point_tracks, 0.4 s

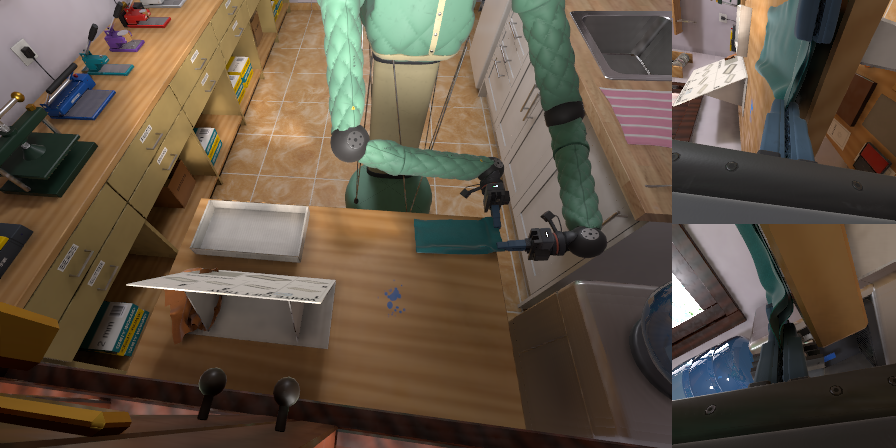R 501 3 962, -10 90 -43, 30 44 85, 2. L 492 67 919, -94 8 34, 33 52 79, 2. Base. Camera 868, -5 -53 -85
0: (491.5, 191.0, 1.013)
1: (496.4, 222.3, 0.953)
2: (495.3, 225.4, 0.972)
10: (547.4, 242.9, 0.878)
11: (499.9, 247.1, 0.928)
12: (500.5, 243.7, 0.910)
base: (0.000, 0.000, 0.000)

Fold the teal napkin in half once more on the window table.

0: (489.3, 188.6, 1.004)
1: (493.1, 220.2, 0.945)
2: (493.9, 223.0, 0.960)
10: (546.7, 237.0, 0.851)
11: (498.8, 245.1, 0.916)
12: (497.9, 242.0, 0.901)
